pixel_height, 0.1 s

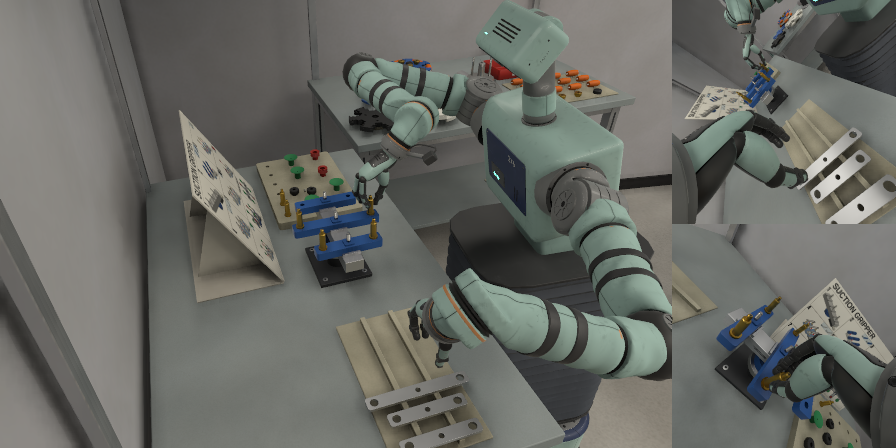R 57 618 937, -3 100 -1, -95 -3 -30, 6, tips 11 29 104, 18 48 105, 3 48 106. L 124 607 522, 0 100 0, 30 0 -95, 44, tips 13 -11 105, 17 -67 106, 3 -68 105. Base. Camera 750, -2 58 81, 100 3 0

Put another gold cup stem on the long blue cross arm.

R370201132500500500498t500502500i500501500m501499500 L430345143500500500501t500500500i500500500 B500500500
